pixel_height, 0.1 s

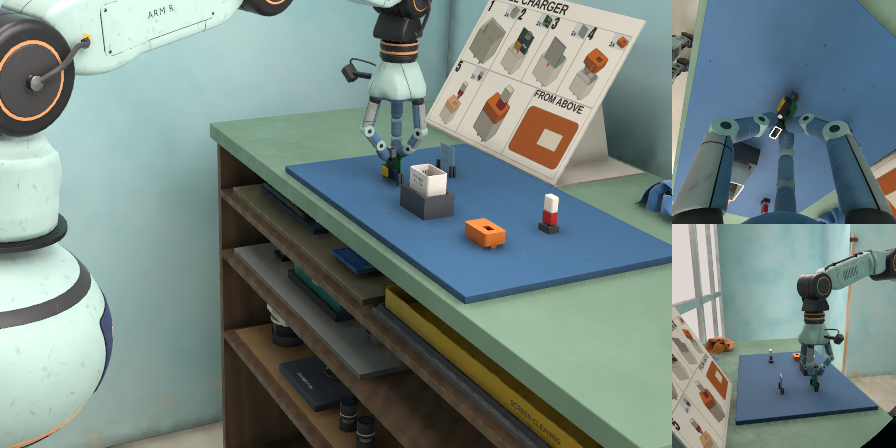R 104 482 1575, 0 100 0, 90 0 44, 7, tips 0 -17 145, 7 7 142, -6 7 142. Base. Camera 545, 1 36 93, 100 -2 0

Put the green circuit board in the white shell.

R393150064500500500493t500516493i490490493m509490493
